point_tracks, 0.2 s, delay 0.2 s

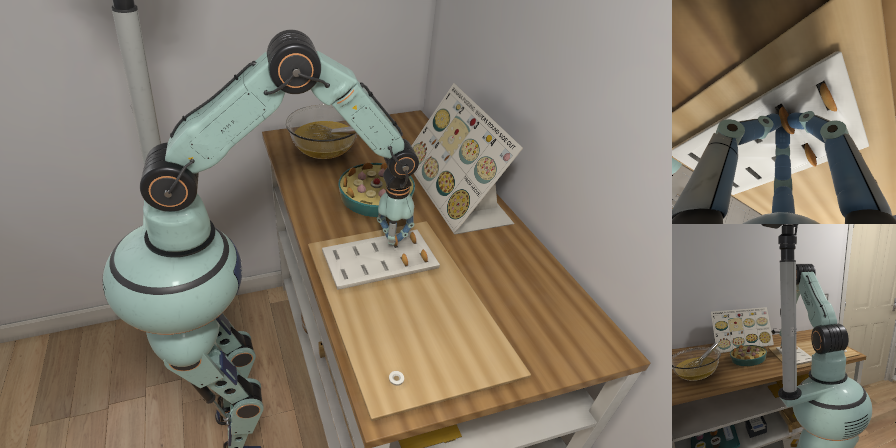R 156 37 1330, 1 77 63, 71 44 -55, 7, tips 0 -12 145, 11 7 147, -10 4 145. Base. Camera 921, 0 -77 -63
0: (395.7, 201.0, 1.254)
1: (388.8, 234.2, 1.338)
2: (396.6, 238.8, 1.323)
3: (0.000, -0.012, 0.145)
4: (0.011, 0.007, 0.147)
5: (-0.010, 0.004, 0.145)
base: (0.000, 0.000, 0.000)

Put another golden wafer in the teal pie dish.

0: (392.1, 182.9, 1.245)
1: (386.1, 218.1, 1.326)
2: (392.5, 220.9, 1.317)
3: (0.000, -0.010, 0.144)
4: (0.004, 0.002, 0.143)
5: (-0.005, 0.004, 0.144)
